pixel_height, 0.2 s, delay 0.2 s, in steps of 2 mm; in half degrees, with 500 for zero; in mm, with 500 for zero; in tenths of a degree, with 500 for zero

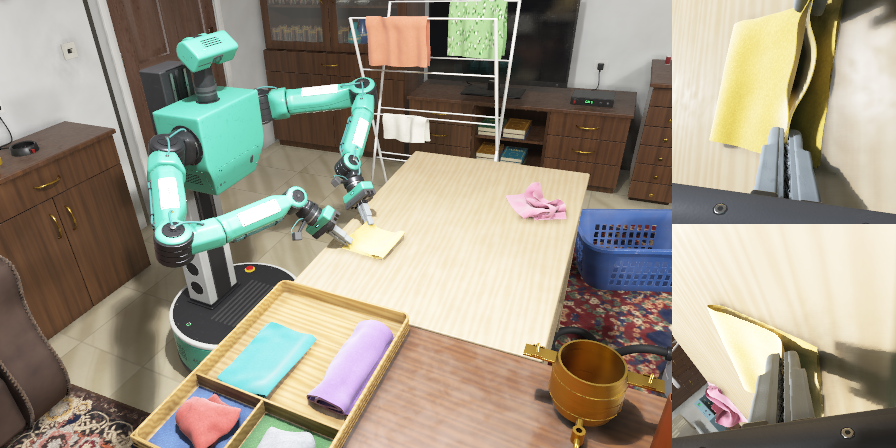R -23 863 1367, 74 67 -10, -58 71 41, 2. L 48 860 1468, 28 64 -71, -58 70 41, 2. Base. Camera 1668, -3 51 86, 100 7 0

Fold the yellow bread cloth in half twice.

R346240401500500500498 L368222402500500499498 B500500500
